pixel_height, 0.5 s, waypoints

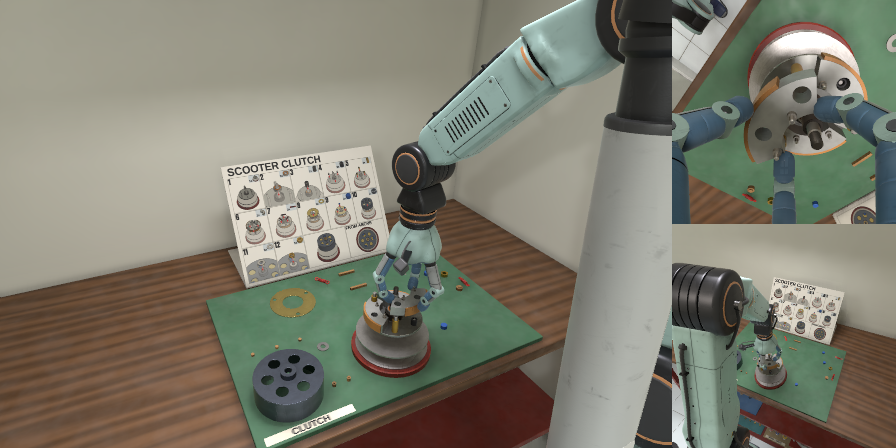R 138 489 636, 0 100 0, -61 0 79, 50, tips 0 -34 146, 29 16 146, -28 16 146. Base. Camera 654, 1 48 88, 100 -1 0

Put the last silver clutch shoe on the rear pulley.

R407298154499500499485t500513496i487489495m511490496 B500500500
